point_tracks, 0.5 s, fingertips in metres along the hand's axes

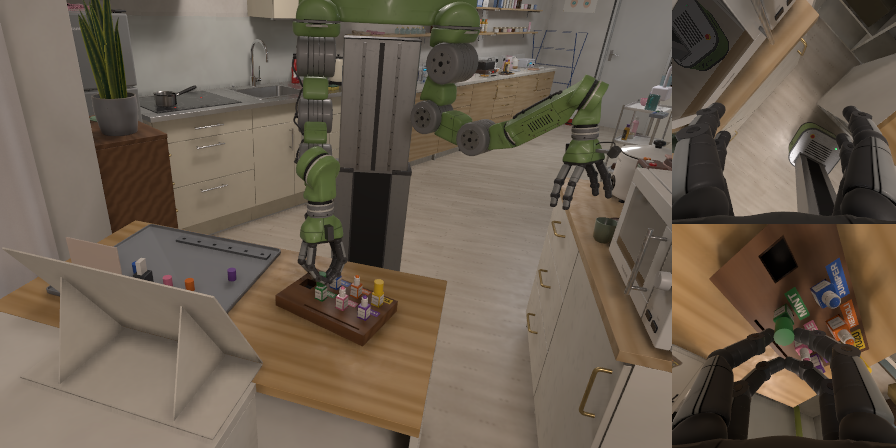R -27 121 1057, 4 96 29, 91 -16 39, 17, tips 18 -16 147, 18 17 147, -18 6 144, -18 -6 144. L 621 -67 1157, 10 95 29, -91 21 -36, 126, tips 18 74 147, 18 -74 147, -18 -74 147, -18 74 147. Base. Camera 672, 4 -90 -43
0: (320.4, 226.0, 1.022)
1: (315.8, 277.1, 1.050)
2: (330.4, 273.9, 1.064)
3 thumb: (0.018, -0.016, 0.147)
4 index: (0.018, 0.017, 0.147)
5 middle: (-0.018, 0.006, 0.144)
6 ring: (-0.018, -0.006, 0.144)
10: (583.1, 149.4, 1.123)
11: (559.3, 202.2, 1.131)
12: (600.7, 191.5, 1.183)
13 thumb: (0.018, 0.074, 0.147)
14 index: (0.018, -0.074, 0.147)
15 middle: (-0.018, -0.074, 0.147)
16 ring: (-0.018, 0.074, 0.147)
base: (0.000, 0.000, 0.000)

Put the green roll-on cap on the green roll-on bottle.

0: (321.0, 226.2, 1.023)
1: (316.3, 276.2, 1.055)
2: (325.8, 275.9, 1.058)
3 thumb: (0.018, -0.003, 0.142)
4 index: (0.018, -0.002, 0.140)
5 middle: (-0.018, -0.003, 0.140)
6 ring: (-0.018, 0.003, 0.140)
10: (583.1, 149.4, 1.123)
11: (559.4, 202.3, 1.131)
12: (600.8, 191.5, 1.183)
